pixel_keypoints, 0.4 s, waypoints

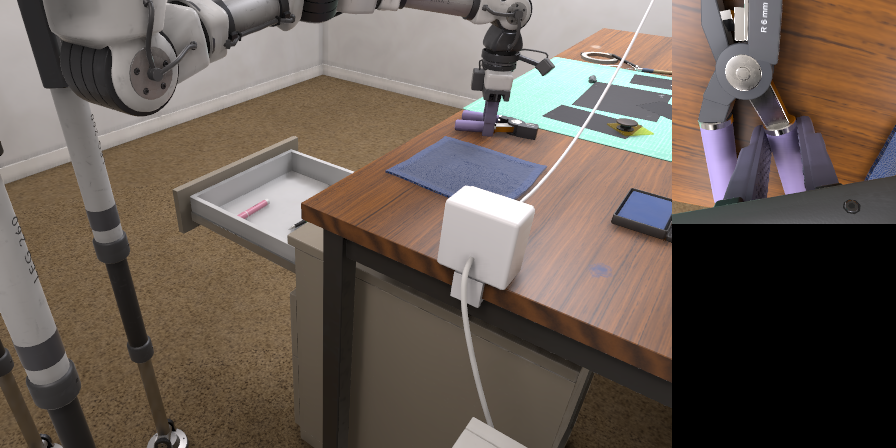R 307 -196 1069, -2 85 53, -18 52 -84, 23. Camera 1158, 2 -85 -53

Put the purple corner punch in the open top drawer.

R663224473651315466652319484
